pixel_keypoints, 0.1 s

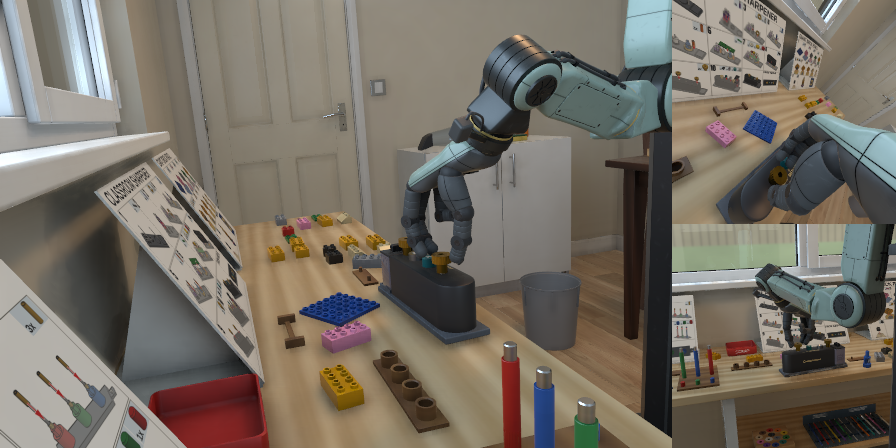R 151 34 756, 8 98 21, -58 -12 80, 39, tips 19 27 149, 30 85 150, 8 85 150, -13 48 79. Base. Camera 325, -9 -97 -21

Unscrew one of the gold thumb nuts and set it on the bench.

R599411499618541494590529504i500501500m500500500r500500500 B500500500
